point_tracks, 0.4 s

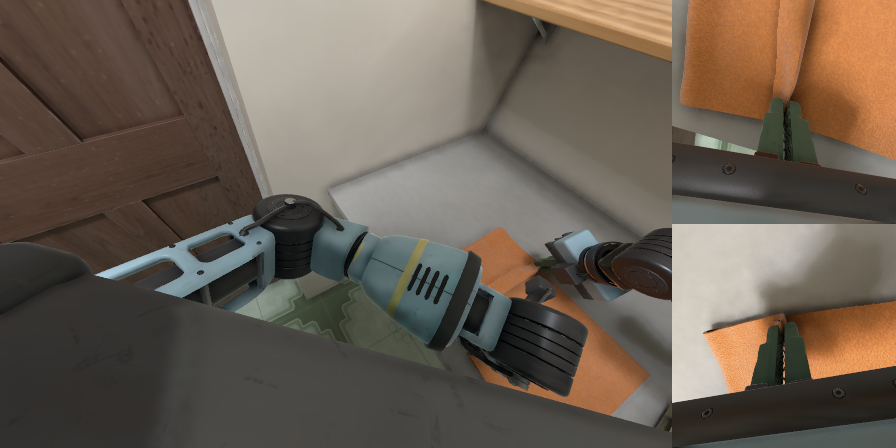R 445 89 513, 10 18 98, 45 87 -21, 4. L 238 181 446, 16 28 95, 47 82 -32, 4. Base. Head 14 55. Camera 1308, 0 -57 -82
0: (597.8, 263.5, 0.396)
1: (540.0, 259.5, 0.516)
2: (547.1, 269.7, 0.510)
10: (493.1, 329.6, 0.333)
11: (467.5, 326.8, 0.443)
12: (459.2, 314.5, 0.450)
base: (0.000, 0.000, 0.000)
head: (0.246, 0.960)

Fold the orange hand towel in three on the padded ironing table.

0: (595.5, 268.5, 0.401)
1: (539.1, 263.5, 0.521)
2: (544.8, 271.9, 0.517)
10: (491.9, 333.7, 0.339)
11: (465.6, 327.9, 0.450)
12: (458.9, 317.8, 0.456)
